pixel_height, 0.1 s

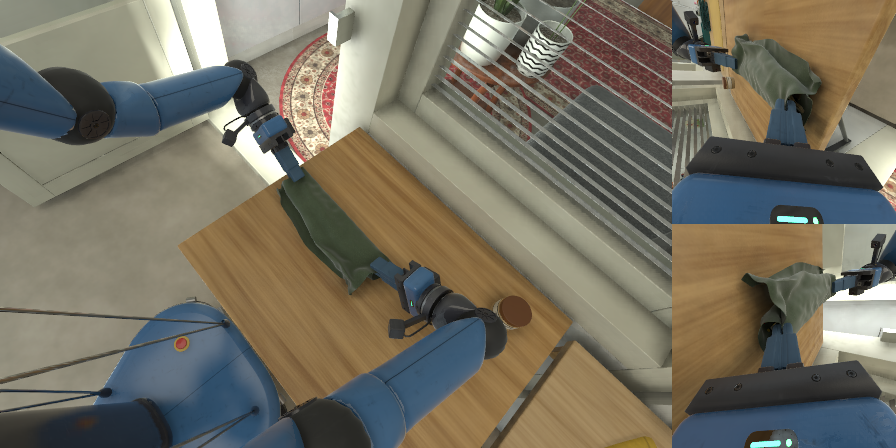R 148 637 218, -55 54 64, -35 -84 41, 2. L -29 635 424, 55 54 -64, -35 84 41, 3. Base. Camera 679, 9 90 43, 100 -9 0

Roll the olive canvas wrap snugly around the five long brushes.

R379266040500500500499 L295173043500500500503
